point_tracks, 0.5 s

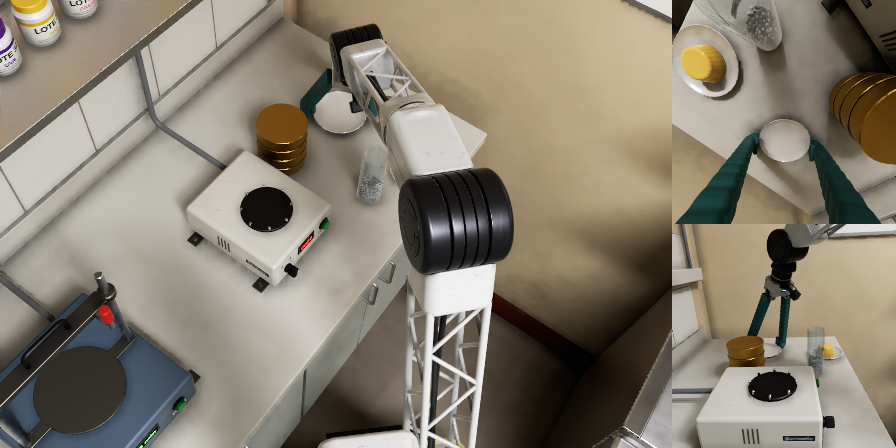R 10 -283 1746, -7 9 99, -100 0 -7, 129. Camera 2250, 6 -52 -85
0: (343.3, 92.9, 1.626)
1: (369.5, 106.5, 1.751)
2: (308.4, 105.7, 1.740)

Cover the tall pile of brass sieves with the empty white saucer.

0: (343.3, 92.9, 1.627)
1: (371.9, 106.6, 1.752)
2: (305.9, 105.7, 1.740)
